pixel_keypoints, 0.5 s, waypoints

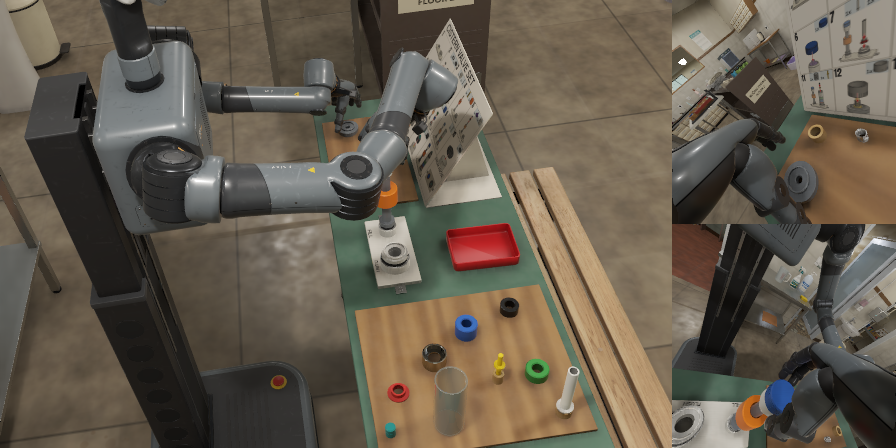R 107 -148 1653, 8 70 71, -92 -22 32, 52, tips 17 12 123, 27 81 125, 6 81 125, -13 40 66. L 29 -296 2069, 8 70 71, -39 67 -63, 96, tips 17 13 122, 29 -106 123, 6 -107 124, -13 -41 67. Base. Camera 1310, -8 -71 -70

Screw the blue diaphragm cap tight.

R545330501560400501536393499t500504500i500496500m500496500r500500500 L506281501501355501517318501t500500500i500500500m500500500r500500500 B500500500
